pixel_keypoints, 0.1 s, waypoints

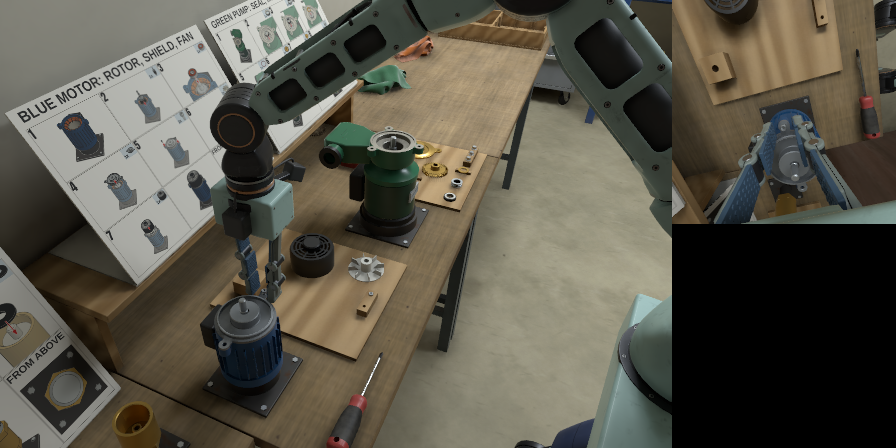R -112 92 809, 0 79 61, 90 26 -34, 26. Camera 719, -1 -79 -61

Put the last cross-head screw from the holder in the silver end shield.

R419495499413580500441595498
